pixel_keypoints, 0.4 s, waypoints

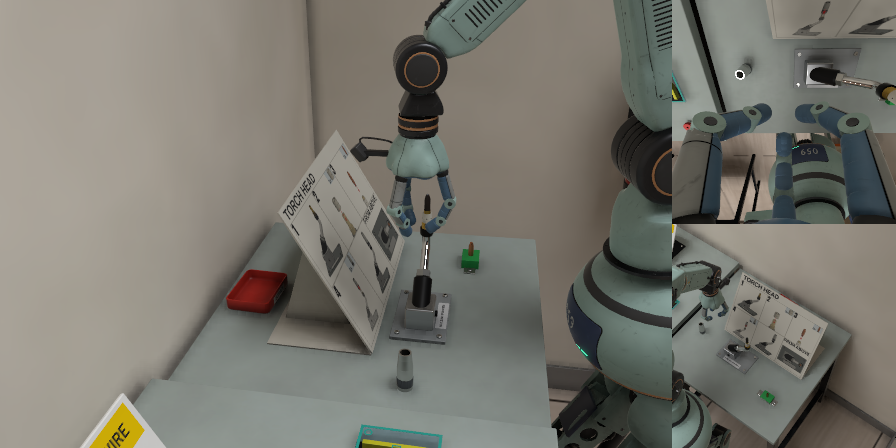R 127 -1 1058, 3 90 43, 69 -33 64, 29, tips 0 -23 146, 18 11 145, -20 11 146. Base. Camera 722, -4 -90 -44

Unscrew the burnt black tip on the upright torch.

R588341589575443598598439575t500502499i496497499m503498499 B500500500
